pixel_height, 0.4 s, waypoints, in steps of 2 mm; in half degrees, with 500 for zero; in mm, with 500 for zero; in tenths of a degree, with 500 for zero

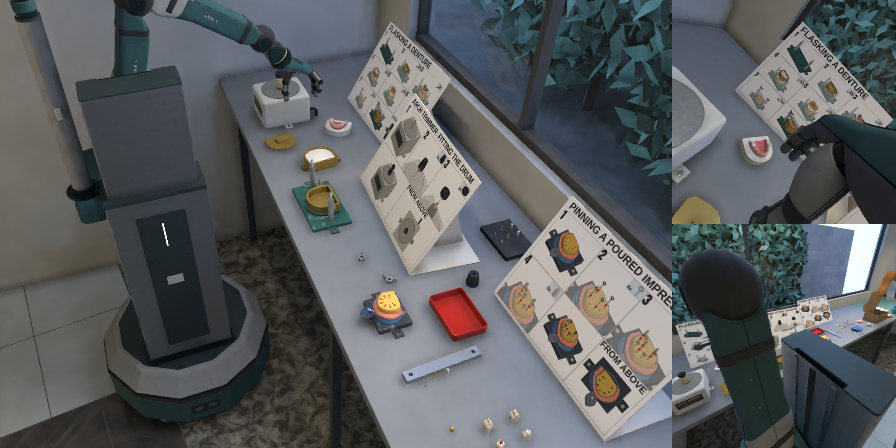R -104 968 1712, 0 100 0, 91 0 41, 75, tips 15 2 124, 21 92 125, 4 92 125. Base. Camera 1940, 0 66 75, 100 0 0

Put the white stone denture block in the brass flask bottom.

R329098464500498500493t500503500i500498500m500498500 B500500500
